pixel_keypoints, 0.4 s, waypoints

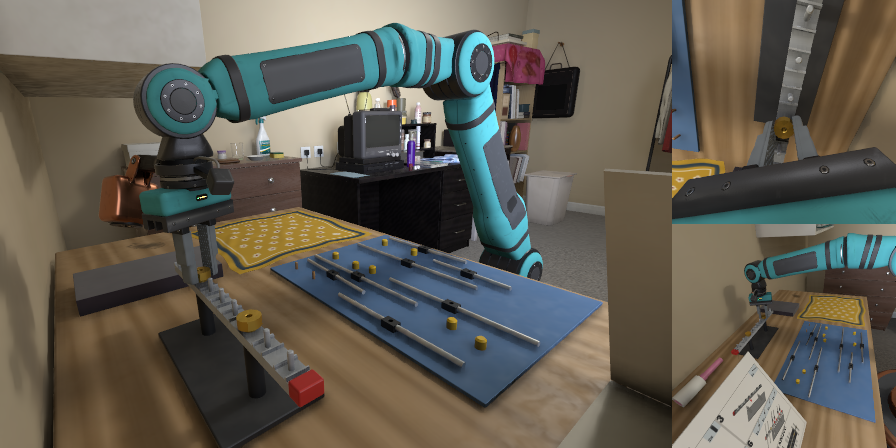R -192 65 502, 4 96 27, -47 25 -84, 25. Base. Camera 303, -3 -96 -27

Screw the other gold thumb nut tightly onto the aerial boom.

R352442500379564474349570529 B500500500
